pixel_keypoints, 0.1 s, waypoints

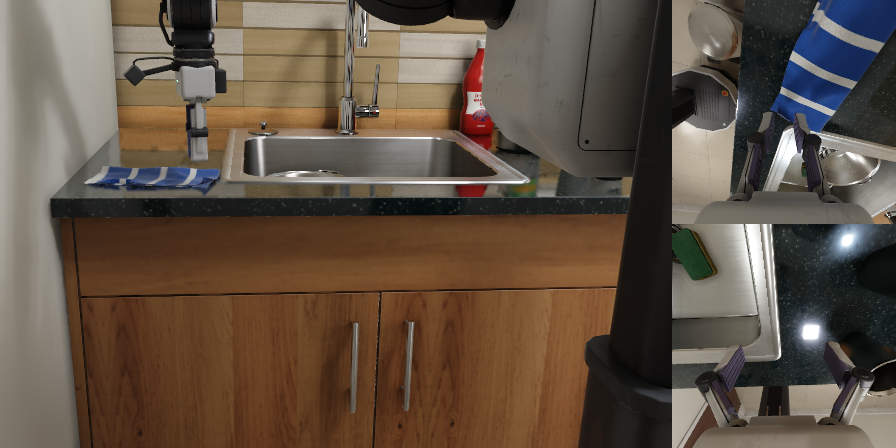R 343 -183 1325, -2 96 30, 99 -1 11, 96. L -222 -119 1169, -2 95 30, -33 -29 90, 26. Camera 469, 3 -95 -30

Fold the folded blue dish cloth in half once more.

R693248500656348500717349500 L354271502357380502355389500
